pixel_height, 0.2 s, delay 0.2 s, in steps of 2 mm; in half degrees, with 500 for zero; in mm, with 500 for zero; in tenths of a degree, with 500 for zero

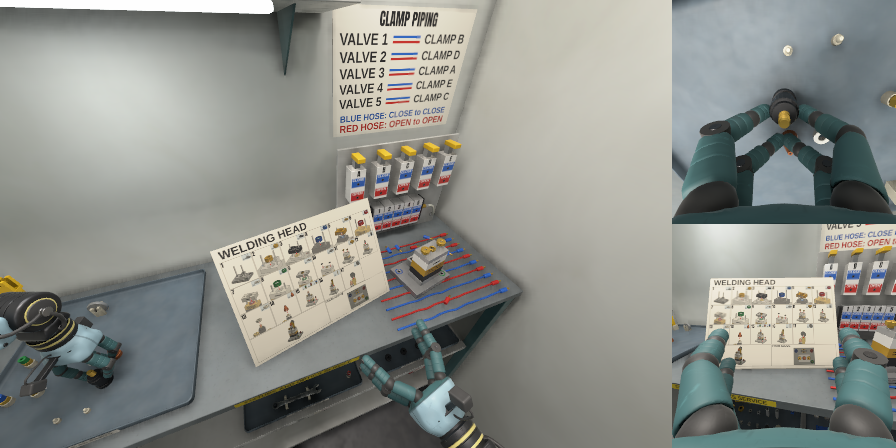R 113 464 205, -51 -7 86, 86 0 51, 112, tips 19 -66 131, 19 66 131, -19 66 131, -19 -66 131. L -531 585 219, 0 100 0, -99 0 -14, 24, tips 19 20 131, 19 -20 131, -19 -6 131, -19 6 131. Base. Camera 1475, 0 62 78, 100 0 0

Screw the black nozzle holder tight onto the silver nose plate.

R394346506t500500500i500500500m500500500r500500500 L101365445500500500484t500491497i500515495m500513493r500487494 B500500500
